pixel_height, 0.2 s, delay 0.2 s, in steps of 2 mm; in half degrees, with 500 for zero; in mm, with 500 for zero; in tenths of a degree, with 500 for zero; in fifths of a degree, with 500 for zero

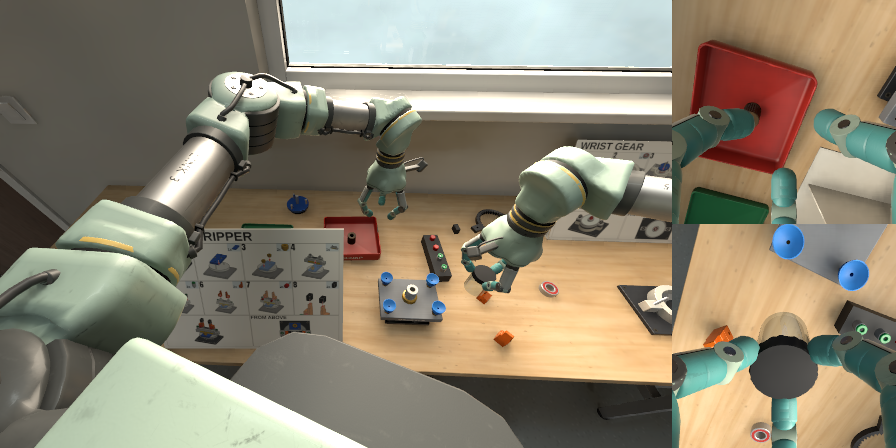R 303 476 281, -3 100 -2, 13 2 99, 37, tips 0 -26 146, 23 12 146, -24 14 146. L 115 495 482, 0 100 0, 75 0 -66, 44, tips 0 30 147, 26 -15 147, -26 -15 147. Base. Head 21 49. Camera 1522, 0 75 66, 100 0 0

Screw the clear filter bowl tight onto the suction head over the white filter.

R446269524500465501485t499524488i477485487m528482484 L373196515501500500501t500500500i500500500m500500500 B500500500
